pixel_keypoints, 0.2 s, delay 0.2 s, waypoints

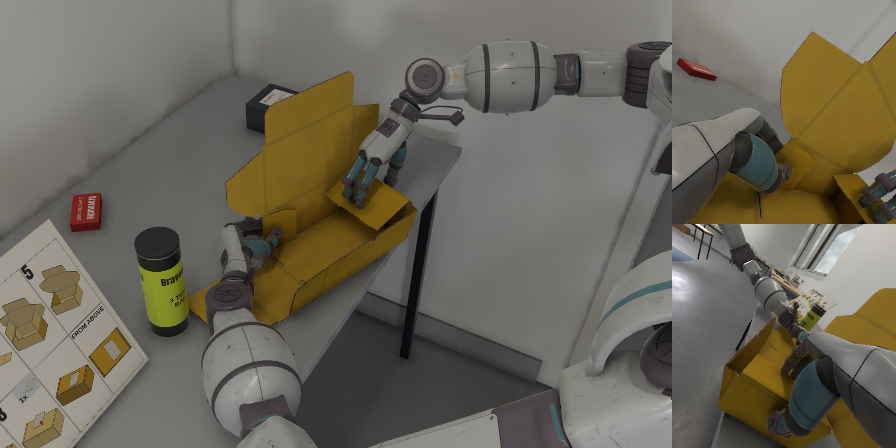R 76 -64 1497, -18 83 53, -68 28 -67, 69, tips 22 13 153, 30 102 155, 6 103 155. L -126 17 1452, 62 -26 74, 73 54 -42, 1, tips 24 -53 150, 26 -74 153, 5 -75 156. Base. Camera 1810, 4 -76 -65

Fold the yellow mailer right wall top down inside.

R547381503550448504520465501t500497500i500504500m500502500 L394535500440514501435508499t500476488i502520492m500500500 B500500500
